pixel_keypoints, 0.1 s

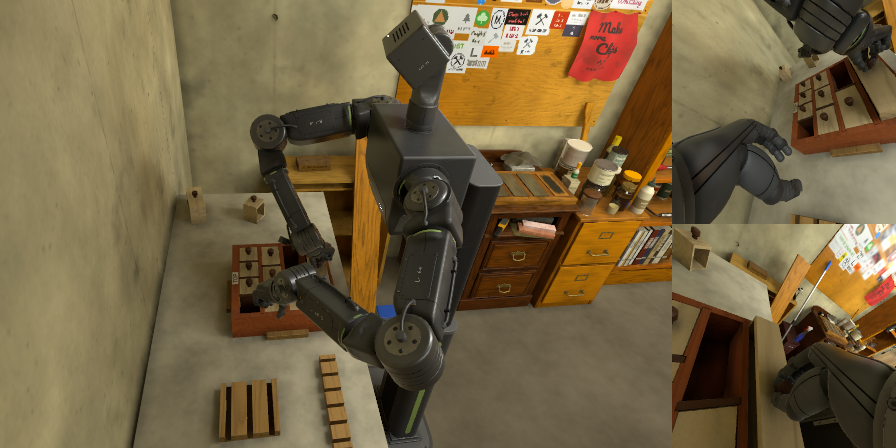R -58 121 1382, -9 78 62, 45 -53 72, 6, tips 13 30 103, 19 48 104, 4 50 105, -9 36 47, -18 35 43. L -148 202 1094, -9 78 61, 66 51 -55, 30, tips 12 -18 104, 20 -60 105, 5 -61 105, -9 -34 56, -18 -33 50. Base. Camera 1068, 9 -79 -61

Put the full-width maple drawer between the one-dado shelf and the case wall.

R482522511478569513481565508t500514495i499494498m500492497r500500500l501499501 L438571500442632502432616498t500500500i500500500m500500500r500500500l500500500 B500500500
